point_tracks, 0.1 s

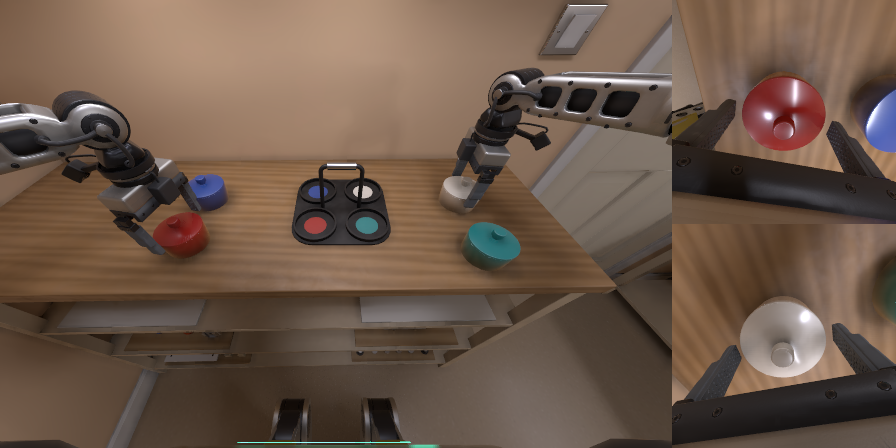R 309 -91 542, 0 66 75, -12 74 -66, 106. L -321 3 451, 0 67 75, 19 -73 65, 106. Base. Head 0 48. Camera 1276, 0 -67 -74
0: (488.1, 138.3, 0.452)
1: (456.3, 170.0, 0.583)
2: (469.9, 203.1, 0.500)
10: (136.4, 175.3, 0.361)
11: (194.5, 203.2, 0.492)
12: (153.1, 249.9, 0.409)
base: (0.000, 0.000, 0.000)
head: (-0.002, 0.840)

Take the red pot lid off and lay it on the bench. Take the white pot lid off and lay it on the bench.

0: (497.1, 122.7, 0.430)
1: (464.1, 163.8, 0.548)
2: (474.4, 186.2, 0.491)
10: (123.1, 159.2, 0.338)
11: (181.5, 199.4, 0.456)
12: (150.6, 231.5, 0.400)
head: (-0.003, 0.839)
